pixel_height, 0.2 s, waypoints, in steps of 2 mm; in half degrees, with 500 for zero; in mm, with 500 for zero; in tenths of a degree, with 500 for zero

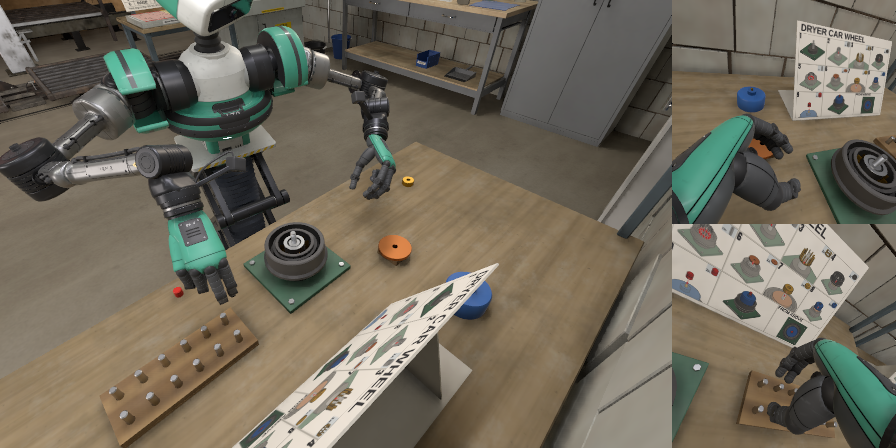R -199 471 359, 0 100 0, 48 0 -88, 33, tips 15 23 124, 24 71 125, 6 71 125, -10 40 66, -22 39 59. L 61 477 643, -53 67 -52, -69 0 72, 33, tips 15 -23 124, 24 -70 126, 6 -71 125, -10 -40 66, -21 -39 59. Base. Camera 1471, 0 68 74, 100 0 0

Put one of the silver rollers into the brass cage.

R223281500500500500501t500499501i500500500m500500500r500500500l500500500 L362188497500500500501t500500500i500500500m500501500r500500499l500500500 B493477500
